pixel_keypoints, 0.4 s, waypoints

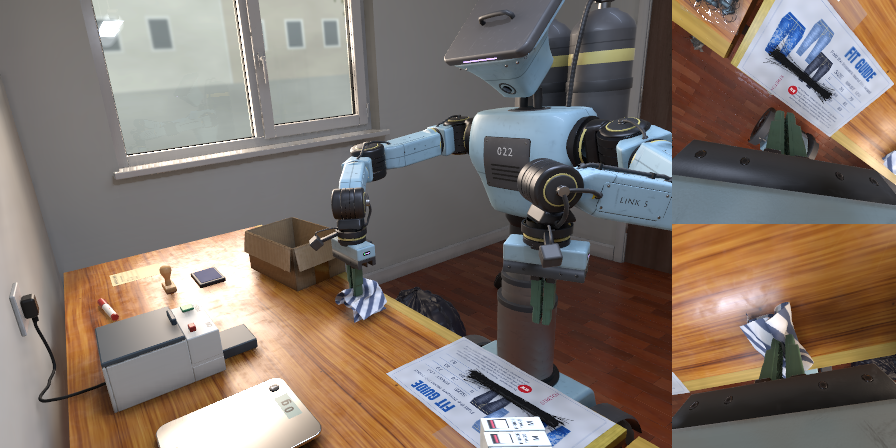R 47 153 1047, 9 95 30, -51 -21 83, 6. L 323 142 702, 9 95 29, -83 -9 55, 3. Camera 510, -9 -95 -30

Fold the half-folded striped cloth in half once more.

R511540526517612528513607523 L706526502694630503712636499
